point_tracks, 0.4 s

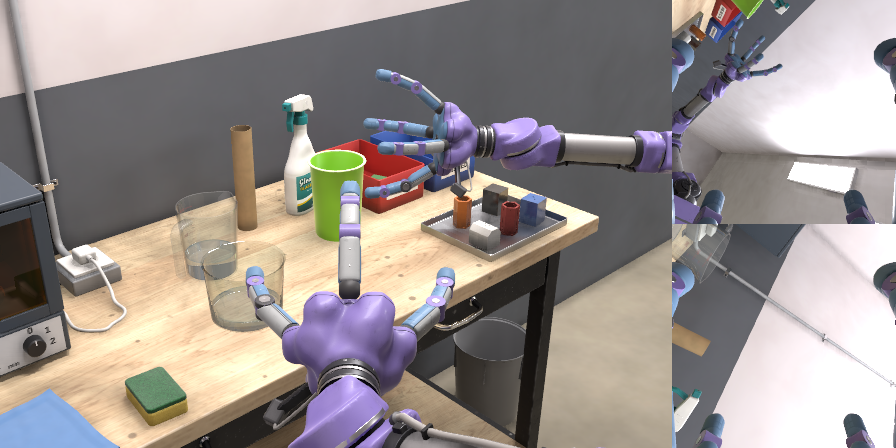R 79 -164 1520, -99 -5 -10, 8 -95 -30, 195, tips 0 -110 179, 109 0 179, 0 109 179, -109 0 179. L 16 63 948, 2 -49 87, -100 0 2, 195, tips 0 110 179, 110 0 179, 0 -110 179, -110 0 179. Camera 1709, -1 -90 -44
0: (441.6, 138.3, 1.532)
1: (372.6, 190.4, 1.553)
2: (383.5, 75.8, 1.488)
3: (0.000, -0.110, 0.179)
4: (0.109, 0.000, 0.179)
5: (0.000, 0.109, 0.179)
6: (-0.109, 0.000, 0.179)
10: (348.4, 341.7, 0.844)
11: (256.0, 277.3, 0.951)
12: (442.8, 278.5, 0.946)
13: (0.000, 0.110, 0.179)
14: (0.110, 0.000, 0.179)
15: (0.000, -0.110, 0.179)
16: (-0.110, 0.000, 0.179)

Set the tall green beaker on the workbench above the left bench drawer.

0: (440.8, 157.2, 1.549)
1: (365.8, 195.3, 1.588)
2: (394.8, 85.8, 1.558)
10: (356.0, 354.6, 0.873)
11: (246.4, 316.8, 0.969)
12: (414.4, 243.4, 0.960)
